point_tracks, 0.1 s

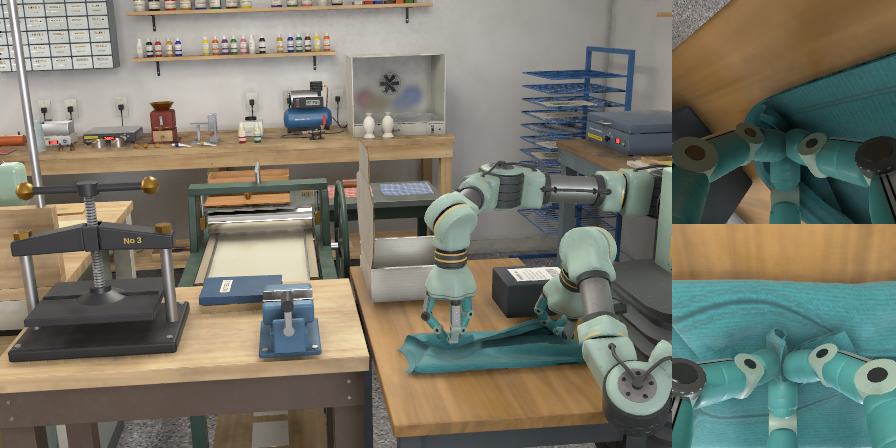R 219 218 1400, 4 96 27, 90 9 -43, 2, tips 0 -11 144, 8 3 142, -7 3 142. L 436 204 1450, -1 67 74, 8 74 -67, 0, tips 0 7 143, 5 -2 141, -5 -2 142. Base. Camera 622, -3 -96 -27
0: (449.6, 277.9, 1.368)
1: (443.7, 336.1, 1.405)
2: (455.0, 337.8, 1.396)
3: (0.000, -0.011, 0.144)
4: (0.008, 0.003, 0.142)
5: (-0.007, 0.003, 0.142)
10: (569.9, 289.1, 1.361)
11: (556.4, 330.0, 1.443)
12: (553.6, 321.6, 1.456)
13: (0.000, 0.007, 0.143)
14: (0.005, -0.002, 0.141)
15: (-0.005, -0.002, 0.142)
base: (0.000, 0.000, 0.000)

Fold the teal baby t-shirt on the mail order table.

0: (449.5, 277.7, 1.367)
1: (441.6, 335.6, 1.406)
2: (456.9, 338.0, 1.393)
3: (0.000, 0.006, 0.134)
4: (-0.013, -0.008, 0.127)
5: (0.013, -0.008, 0.127)
10: (569.9, 288.8, 1.360)
11: (557.4, 332.6, 1.438)
12: (552.6, 318.6, 1.460)
13: (0.000, -0.008, 0.133)
14: (-0.014, 0.008, 0.127)
15: (0.014, 0.008, 0.127)
